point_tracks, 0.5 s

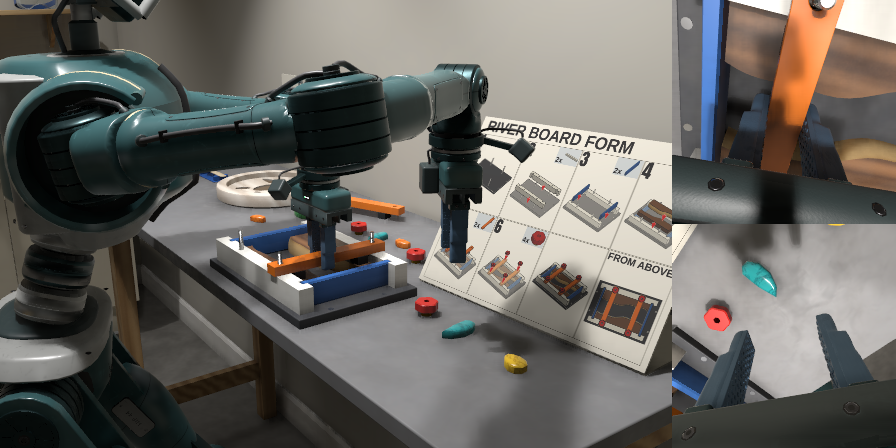R 157 30 967, 2 96 29, 4 29 -96, 50. L -22 56 1164, 2 95 30, -54 -24 81, 24. Base. Camera 456, -2 -96 -29
0: (454.6, 157.1, 0.933)
1: (447.2, 237.1, 1.001)
2: (457.5, 253.9, 0.934)
10: (318.8, 185.7, 1.128)
11: (314.1, 254.2, 1.182)
12: (328.5, 261.8, 1.146)
base: (0.000, 0.000, 0.000)

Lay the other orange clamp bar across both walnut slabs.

10: (318.6, 185.6, 1.129)
11: (311.0, 252.8, 1.189)
12: (330.6, 263.2, 1.140)
